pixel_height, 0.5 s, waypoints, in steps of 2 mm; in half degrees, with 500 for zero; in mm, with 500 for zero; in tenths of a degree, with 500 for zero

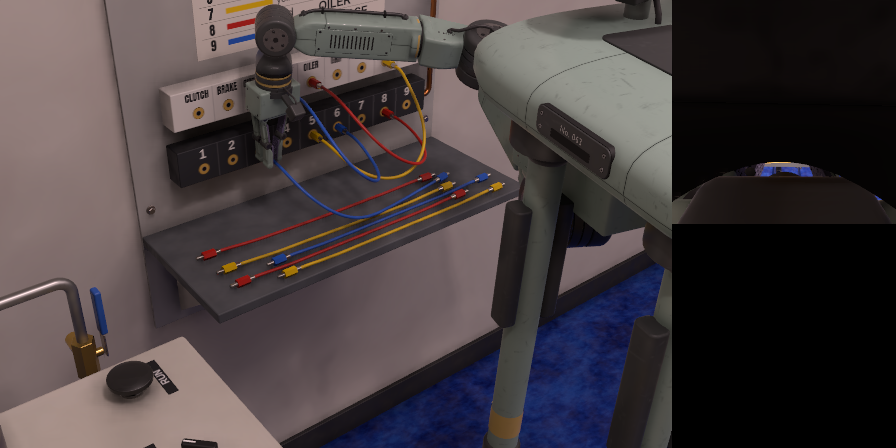R -126 701 1378, -9 99 11, 80 0 60, 14. Base. Camera 1637, 0 53 85, 100 1 0

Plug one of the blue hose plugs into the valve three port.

R267149469506500505486 B500500500
